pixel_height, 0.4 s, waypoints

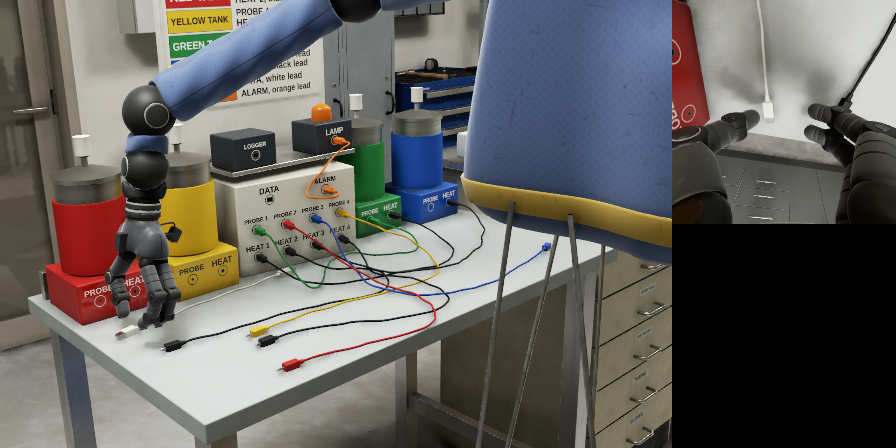R -366 535 1270, -12 98 -12, 75 1 -66, 59, tips 0 -43 170, 15 39 169, -15 38 168. Base. Camera 575, -1 28 96, 100 3 0

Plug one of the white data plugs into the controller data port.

R135313043500492500474t500514488i500486490m500486491 B500500500
